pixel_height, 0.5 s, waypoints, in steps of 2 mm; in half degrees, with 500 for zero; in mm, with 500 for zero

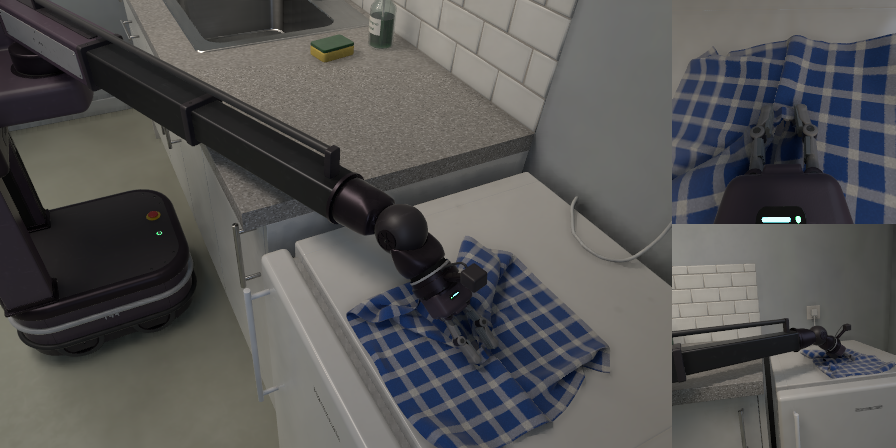R 215 602 427, 57 57 -59, -76 11 -64, 24. Camera 1473, 2 66 75, 100 -3 0

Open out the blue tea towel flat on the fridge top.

R482340444500500500501
